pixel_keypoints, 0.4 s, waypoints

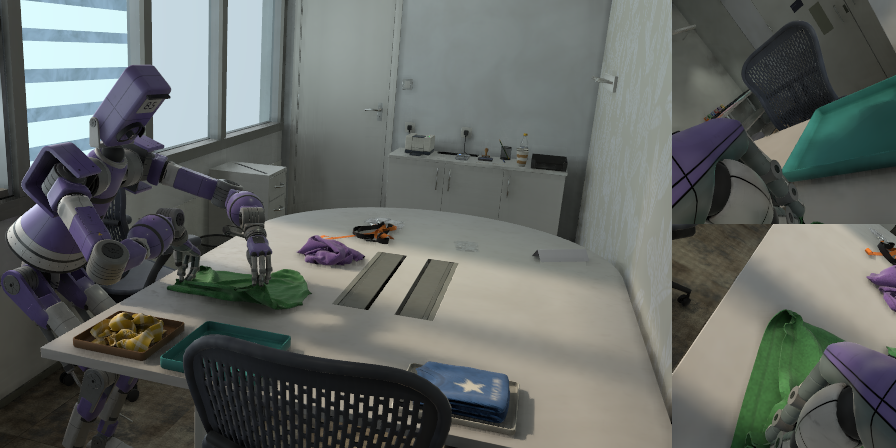R -490 170 2162, -13 98 12, 47 -5 88, 0, tips 13 40 125, 21 49 125, 3 51 125, -12 47 122. L -228 166 1953, 6 99 -9, -31 10 94, 0, tips 14 -42 125, 24 -48 125, 5 -50 127, -12 -47 122. Base. Camera 782, 6 -96 -26

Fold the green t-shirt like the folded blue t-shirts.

R351523500t505527489i498486494m501493497r500500500 L423510530426570522427568522t503475489i496511495m500510495r500500500 B500500500
